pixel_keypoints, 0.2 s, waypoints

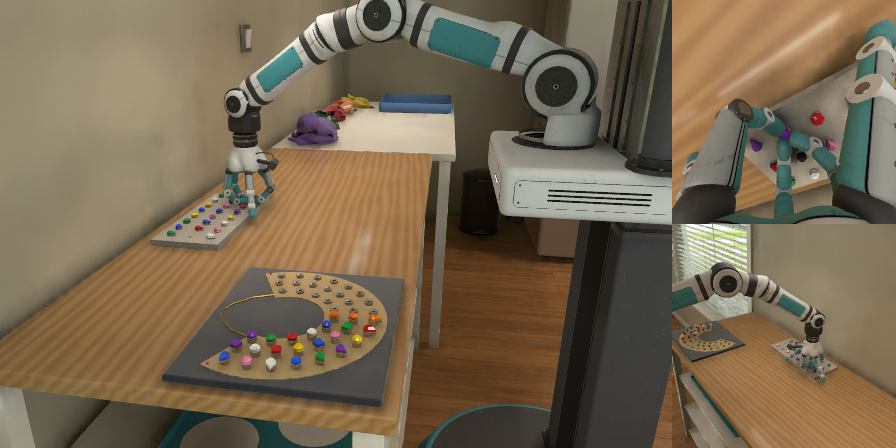R -218 -50 1400, 0 94 34, -100 -3 9, 10, tips 0 -13 131, 110 -36 132, 8 11 132, -8 10 132, -110 -36 131. Base. Camera 444, -1 -94 -34

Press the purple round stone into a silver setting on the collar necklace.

R410397499417467500409466499t500508494i493502505m495492493r505493494l506502505 B500500500
